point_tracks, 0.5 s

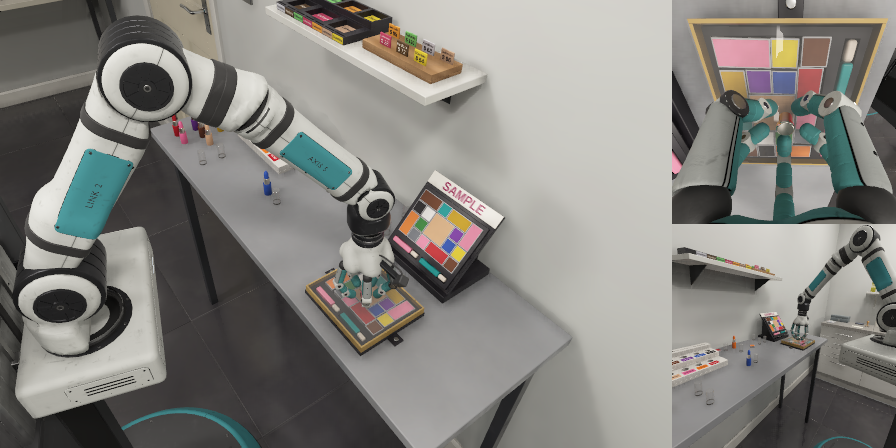R 59 134 1015, 1 73 68, -95 -21 23, 35, tips 0 -25 146, 25 -8 146, 16 22 146, -14 20 146, -24 -8 146. Base. Camera 826, 0 -74 -67
0: (366.0, 247.6, 0.933)
1: (376.8, 291.5, 1.008)
2: (351.1, 285.1, 1.021)
3: (0.000, -0.025, 0.146)
4: (0.025, -0.008, 0.146)
5: (0.016, 0.022, 0.146)
6: (-0.014, 0.020, 0.146)
7: (-0.024, -0.008, 0.146)
base: (0.000, 0.000, 0.000)

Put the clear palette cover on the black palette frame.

0: (364.7, 241.5, 0.916)
1: (375.8, 286.7, 0.991)
2: (349.5, 280.2, 1.004)
3: (0.000, -0.026, 0.146)
4: (0.024, -0.008, 0.147)
5: (0.015, 0.021, 0.147)
6: (-0.015, 0.021, 0.146)
7: (-0.025, -0.008, 0.147)
